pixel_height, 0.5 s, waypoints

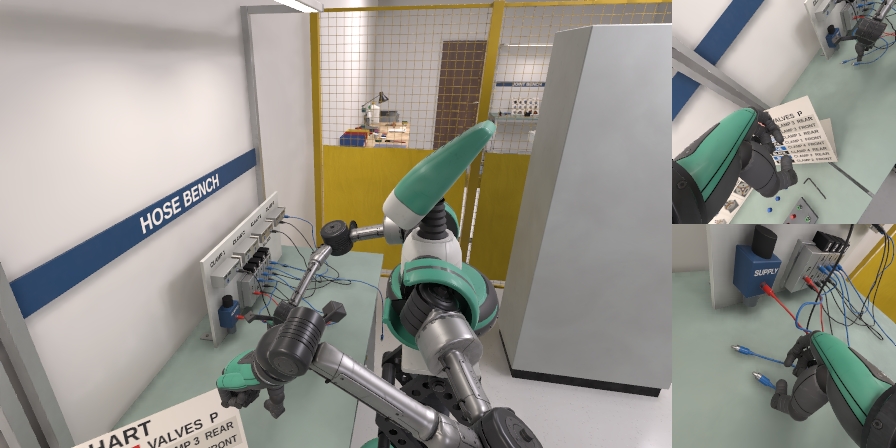R -214 838 957, -19 98 -5, -24 0 97, 11, tips 17 29 107, 18 65 108, 7 44 74, -10 41 66, -22 40 59. L -124 506 438, 0 100 0, 81 0 -59, 10, tips 18 -29 106, 18 -65 107, 6 -43 74, -10 -40 65, -21 -39 59. Base. Camera 886, 0 40 92, 100 1 0

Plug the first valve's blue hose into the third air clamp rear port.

R266359000500520502499t500500500i500500500m500500500r500500499l500499499 L259405381t500501500i500500500m500500500r500500500l500500500 B500500500
